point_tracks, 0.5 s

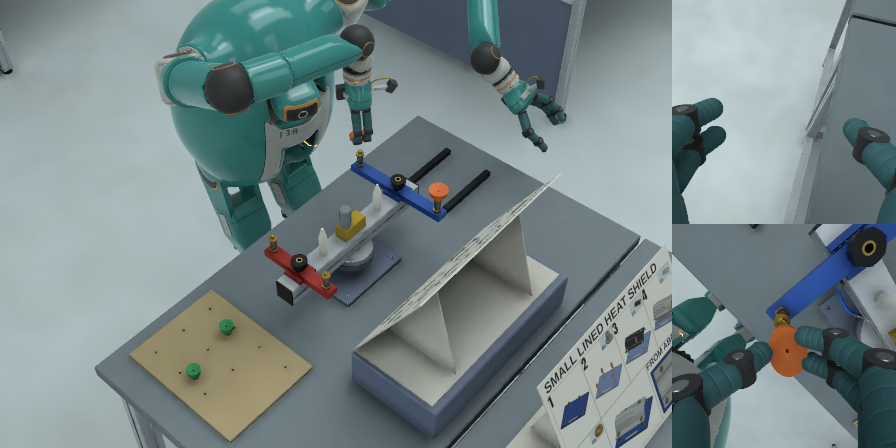R 49 -199 2020, 4 69 72, 19 71 -68, 18, tips 0 -17 143, 12 16 145, -12 21 145. L 505 -218 2198, 68 69 24, -46 66 -59, 90, tips 0 54 146, 12 -53 147, -12 -53 146. Base. Camera 1560, -3 -69 -73
0: (356.7, 87.3, 1.933)
1: (355.9, 125.5, 2.033)
2: (359.6, 136.8, 2.007)
3: (0.000, -0.017, 0.143)
4: (0.012, 0.016, 0.145)
5: (-0.012, 0.021, 0.145)
10: (516.4, 93.8, 2.169)
11: (541.0, 144.8, 2.166)
12: (556.0, 116.7, 2.231)
13: (0.000, 0.054, 0.146)
14: (0.012, -0.053, 0.147)
15: (-0.012, -0.053, 0.146)
base: (0.000, 0.000, 0.000)

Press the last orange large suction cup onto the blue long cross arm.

0: (358.5, 88.0, 1.940)
1: (357.8, 128.0, 2.035)
2: (360.2, 135.0, 2.019)
3: (0.000, 0.011, 0.128)
4: (0.012, -0.006, 0.135)
5: (-0.012, -0.009, 0.132)
10: (516.2, 93.7, 2.169)
11: (540.8, 144.7, 2.165)
12: (555.8, 116.6, 2.230)
15: (-0.012, -0.053, 0.147)
